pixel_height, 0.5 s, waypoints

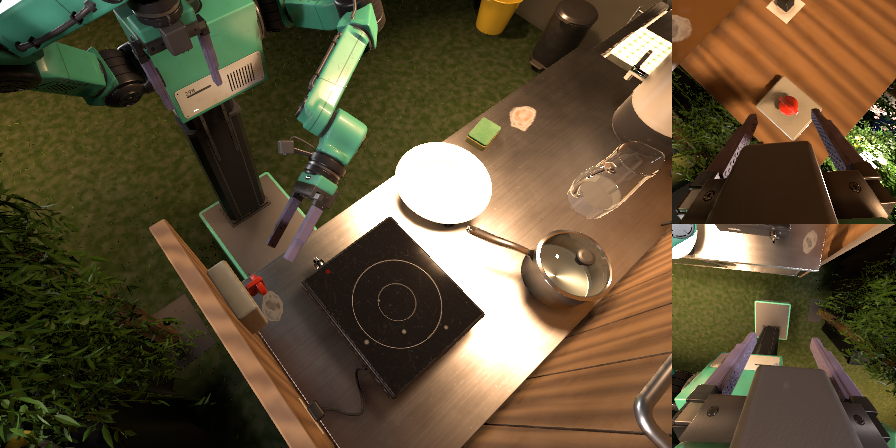R -235 473 492, 0 100 0, -78 0 -62, 80. L -86 611 263, -47 35 -81, 46 -68 -57, 80. Camera 1282, 1 89 45, 100 -1 0

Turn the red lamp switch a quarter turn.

R192088809500500500500 L300216682500501500500
